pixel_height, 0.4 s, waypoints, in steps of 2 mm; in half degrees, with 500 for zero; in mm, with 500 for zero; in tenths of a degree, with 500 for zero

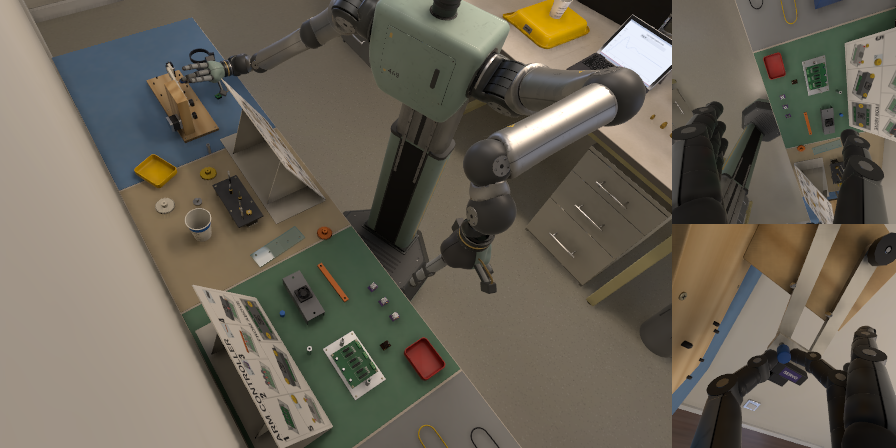R -455 1193 1349, -84 -7 -54, 40 -76 -51, 11, tips 0 -15 145, 23 84 143, 0 13 147, -23 77 145. L 300 833 417, 0 100 0, -97 0 -23, 126, tips 0 76 145, 23 -74 147, 0 -74 147, -23 -74 147. Base. Camera 2160, 7 84 53, 100 -8 0

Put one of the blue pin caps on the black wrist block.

R183079483500500500489t500507498i500504497m500489496r500501500 L448274664 B500500500
